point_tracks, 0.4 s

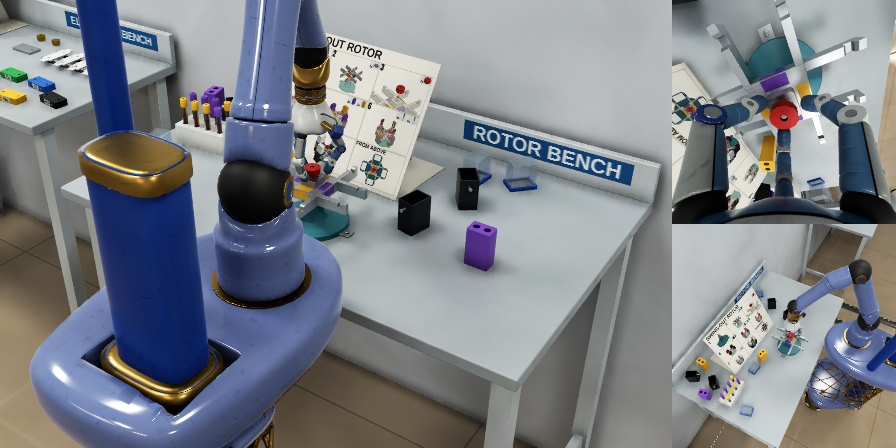R -47 -111 1712, 1 84 54, -100 5 -6, 44, tips 0 -30 146, 26 15 147, -26 15 147. Base. Camera 943, -1 -85 -53
0: (309.9, 111.8, 1.648)
1: (327.3, 166.3, 1.714)
2: (294.9, 167.6, 1.710)
3: (0.000, -0.030, 0.146)
4: (0.026, 0.015, 0.147)
5: (-0.026, 0.015, 0.147)
base: (0.000, 0.000, 0.000)

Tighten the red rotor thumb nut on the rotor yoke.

0: (309.6, 111.5, 1.648)
1: (319.4, 161.2, 1.731)
2: (302.8, 172.5, 1.693)
3: (0.000, -0.026, 0.146)
4: (0.022, 0.012, 0.147)
5: (-0.021, 0.012, 0.147)
